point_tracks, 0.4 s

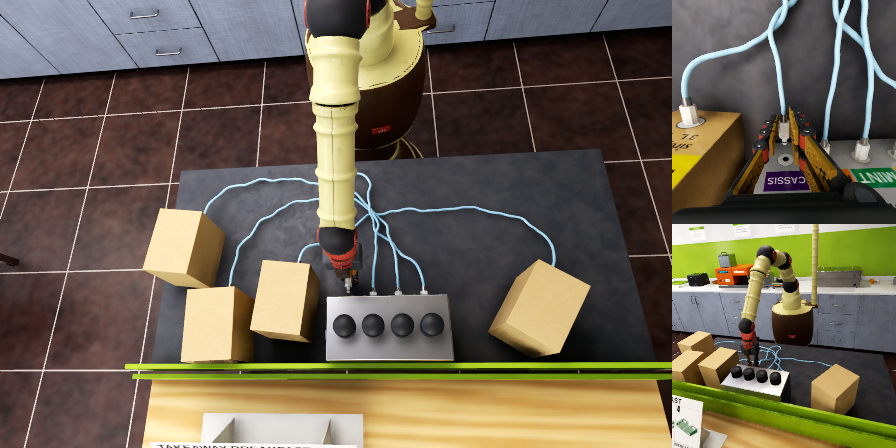R 33 139 1122, 11 41 91, 99 -3 -10, 17. Base. Camera 1148, -11 -36 -93
0: (343.1, 259.8, 1.013)
1: (340.3, 274.7, 1.124)
2: (354.0, 274.4, 1.120)
base: (0.000, 0.000, 0.000)

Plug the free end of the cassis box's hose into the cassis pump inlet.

0: (344.0, 261.9, 1.042)
1: (344.1, 276.2, 1.152)
2: (351.5, 276.0, 1.150)
